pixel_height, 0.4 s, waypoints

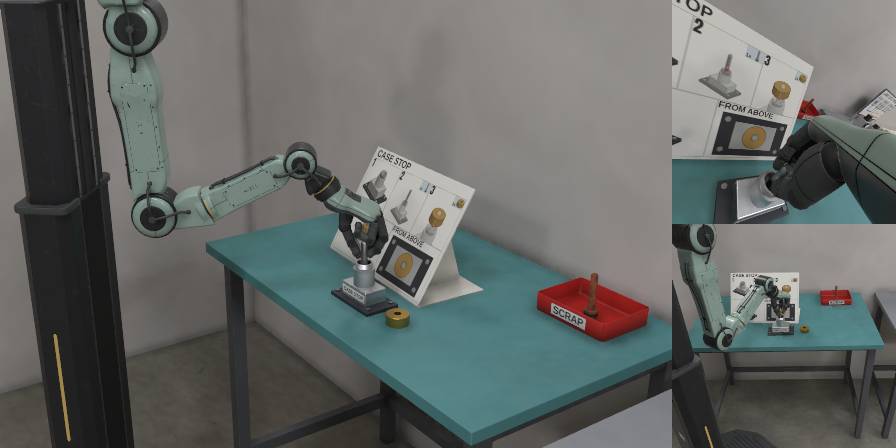R 59 773 1886, 6 100 8, 100 -6 -7, 12, tips 19 40 149, 31 70 150, 7 72 150, -13 52 67. Base. Camera 907, 0 35 94, 100 1 0

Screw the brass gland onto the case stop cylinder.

R363234168499499500533t500483500i500519500m501517500r500497511 B500500500
